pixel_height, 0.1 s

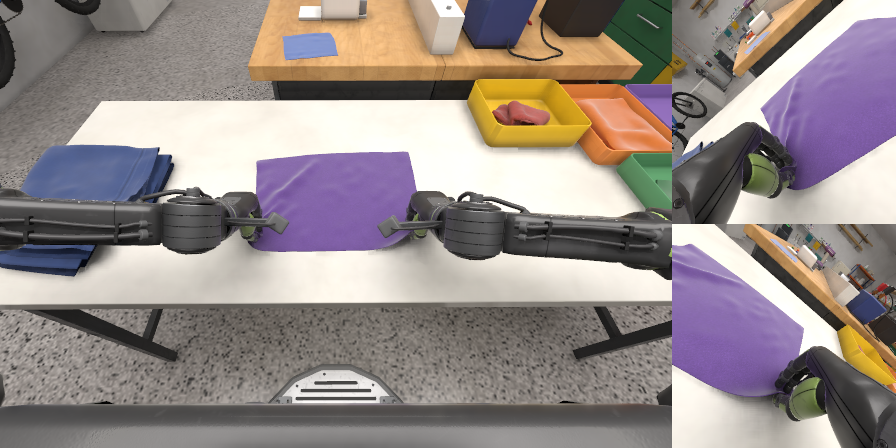R 159 485 322, 0 100 9, 0 -9 100, 6, tips 15 37 124, 22 58 126, 4 58 126, -13 57 121, -28 58 109. L -166 486 318, 0 100 4, 0 4 -100, 8, tips 15 -36 124, 21 -58 126, 4 -58 125, -13 -58 122, -28 -59 110. Base. Head 0 55. Camera 510, 0 82 57, 100 0 0

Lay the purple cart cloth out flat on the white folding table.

R413232024499500500519t500485500i499514499m500513500r500510500l500513500 L254228025500500500519t500514500i500486500m500487500r500490500l500488500 B500500500
